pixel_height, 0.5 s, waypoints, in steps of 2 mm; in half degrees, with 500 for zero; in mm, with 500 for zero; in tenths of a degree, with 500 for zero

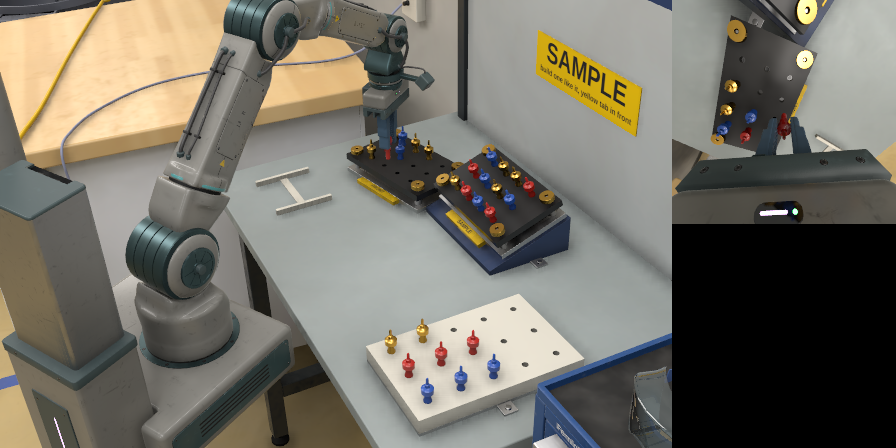R 40 864 1597, -1 100 -1, -48 -1 -88, 17. Base. Camera 1782, -4 55 83, 100 7 0

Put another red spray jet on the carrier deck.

R383138452501500500483
